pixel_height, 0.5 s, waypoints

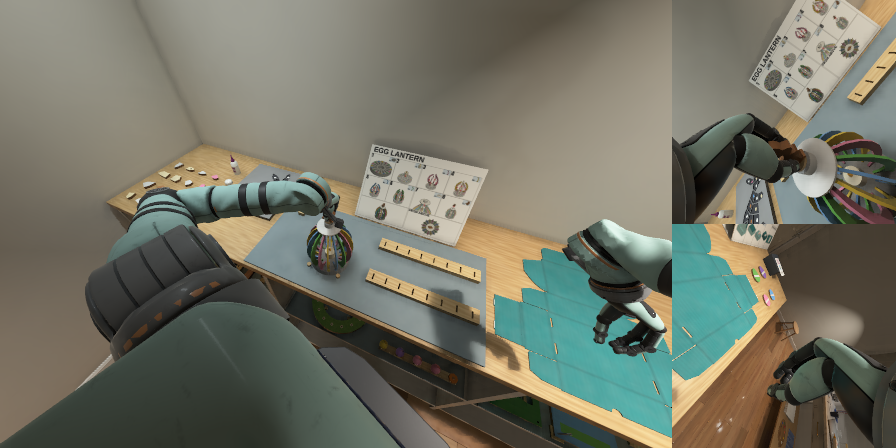R 511 460 115, -13 92 -37, 87 -7 -48, 9, tips 13 28 105, 17 50 105, 4 50 105. L -21 481 460, -10 99 11, -43 5 -90, 7, tips 13 -29 104, 17 -49 106, 3 -50 105. Base. Head 44 48. Camera 717, 0 75 67, 100 0 0

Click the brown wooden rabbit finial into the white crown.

R608340257t500500500i500500500m500500500 L328217229500499501493t501487496i499509497m500504498 B500500499 E498500
